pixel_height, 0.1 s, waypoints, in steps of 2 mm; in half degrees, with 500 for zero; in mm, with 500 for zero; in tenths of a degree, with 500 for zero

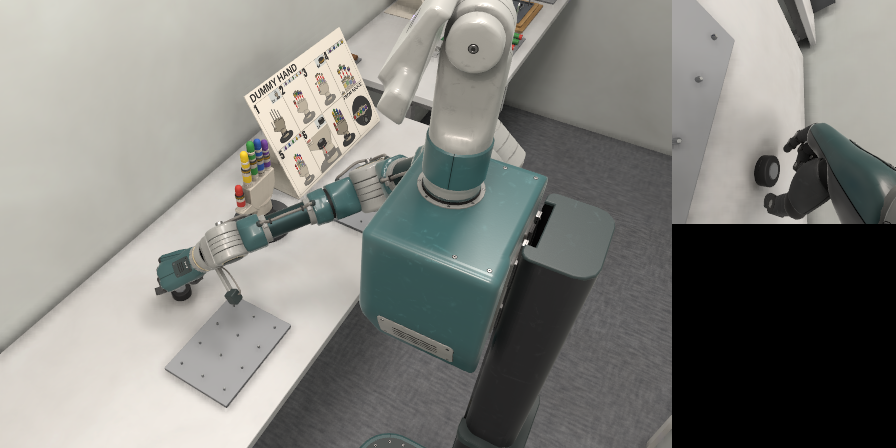R -348 1014 803, -23 85 47, -90 -1 -43, 41, tips 15 10 125, 15 89 126, 6 43 74, -10 40 66, -21 39 59. Base. Camera 1809, 0 71 70, 100 0 0

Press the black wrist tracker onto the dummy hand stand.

R179286393500500500498t500501500i500496500m500500501r500500499l500499500 B500500500
